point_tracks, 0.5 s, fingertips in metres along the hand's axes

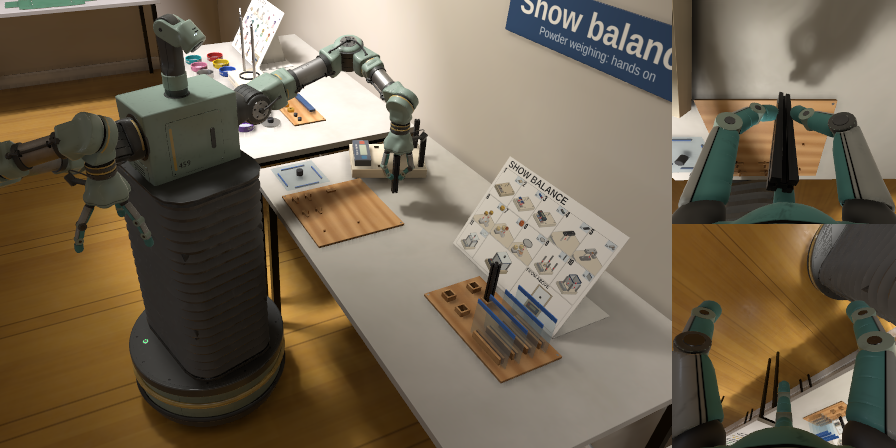R -479 19 1269, -2 82 58, 77 -36 54, 142, tips 0 -82 147, 71 41 147, -71 41 147. L 188 -156 1830, -2 82 57, 83 33 -45, 17, tips 0 17 146, 15 -7 145, -14 -7 146. Base. Camera 1029, 2 -82 -58
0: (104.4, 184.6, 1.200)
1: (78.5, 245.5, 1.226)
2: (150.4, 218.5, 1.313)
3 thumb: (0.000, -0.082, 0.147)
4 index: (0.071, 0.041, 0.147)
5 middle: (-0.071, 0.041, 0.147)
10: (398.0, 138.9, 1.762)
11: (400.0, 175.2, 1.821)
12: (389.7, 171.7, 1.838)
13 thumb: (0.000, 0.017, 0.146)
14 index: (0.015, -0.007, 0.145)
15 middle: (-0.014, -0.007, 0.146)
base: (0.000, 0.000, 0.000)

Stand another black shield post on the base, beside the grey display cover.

0: (104.0, 184.7, 1.200)
1: (78.2, 245.6, 1.226)
2: (150.1, 218.6, 1.313)
10: (390.6, 117.9, 1.872)
11: (390.3, 152.2, 1.935)
12: (384.9, 150.0, 1.947)
13 thumb: (0.000, 0.007, 0.141)
14 index: (0.009, 0.000, 0.141)
15 middle: (-0.008, -0.001, 0.143)
